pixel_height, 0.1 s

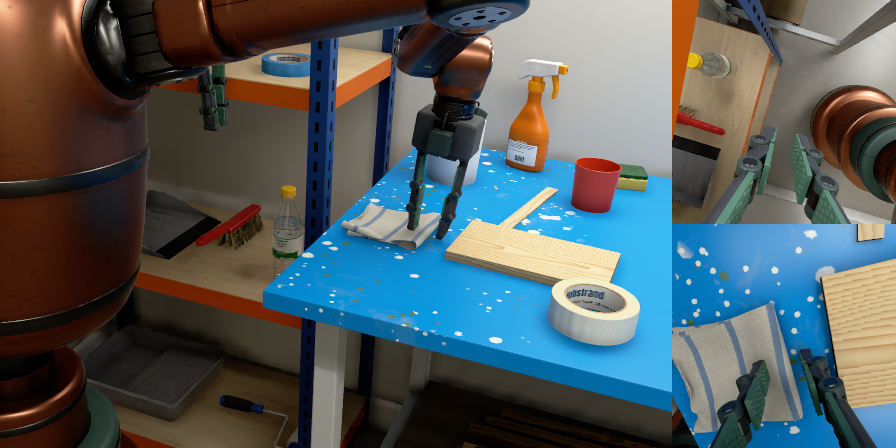R 174 492 1138, -9 99 4, 90 10 -42, 36. L -196 387 1320, 6 100 4, -35 5 -94, 20. Camera 522, 2 41 91, 100 -5 0

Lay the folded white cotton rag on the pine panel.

R427222026 L214115135
